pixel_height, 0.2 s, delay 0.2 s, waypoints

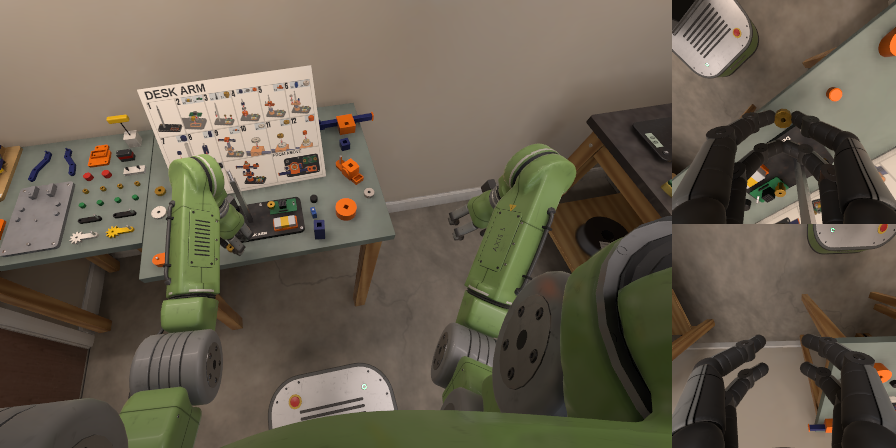R 307 651 360, -3 98 18, -98 1 -18, 39, tips 19 -28 147, 18 28 147, -18 27 147, -18 -27 147. L -249 713 356, -1 100 1, -88 -2 48, 14, tips 18 14 147, 18 -17 146, -18 -6 143, -18 5 143. Base. Camera 781, 0 87 49, 100 0 0

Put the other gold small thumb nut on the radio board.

R469226131500500500501t500500500i500500500m500500499r500500500 L276225069499531499486t500485494i500523490m500512494r500489495 B500500500
